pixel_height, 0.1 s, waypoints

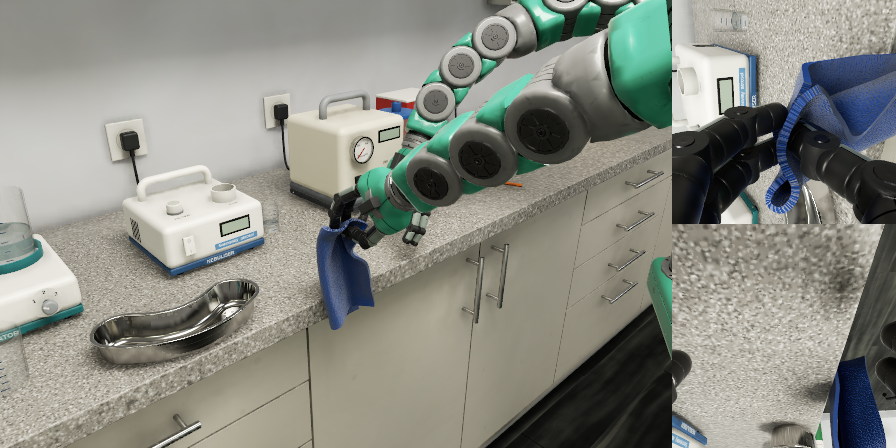R 86 421 930, -38 87 -33, 65 0 -76, 110, tips 0 -64 145, 12 63 146, -12 63 147. L 5 341 760, -51 59 62, 39 80 -45, 0, tips 0 7 146, 12 -6 147, -12 -4 148. Camera 473, -1 41 91, 100 2 0

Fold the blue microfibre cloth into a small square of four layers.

R386225051500500500501t500499500i500500501m500500500 L329219128502500502500t500475486i500518491m500520489
